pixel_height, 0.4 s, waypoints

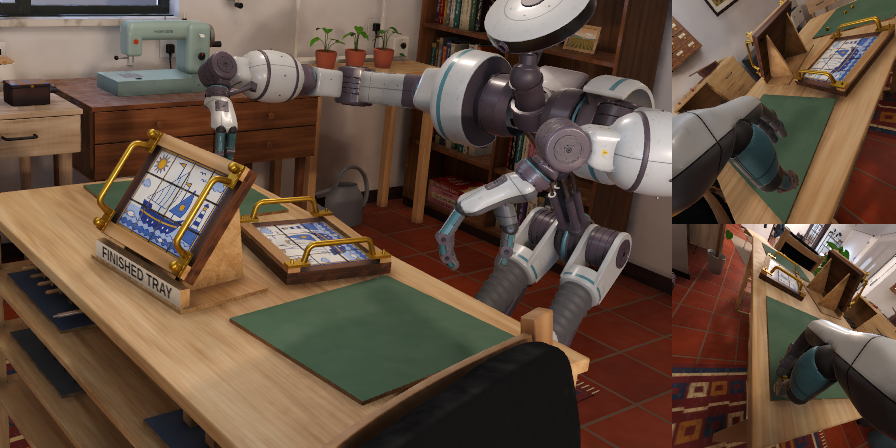R -241 652 2332, 1 100 -4, 15 -4 -99, 7, tips 21 39 154, 30 66 154, 6 68 155. L 294 572 1539, 0 100 0, 100 0 4, 66, tips 21 -15 153, 30 -101 155, 5 -101 154. Base. Camera 693, 2 32 95, 100 -8 0

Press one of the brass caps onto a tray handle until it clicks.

R226144089500498500493t501510498i499494498m501496498 L475257121t500500500i500500500m500501500 B500500500
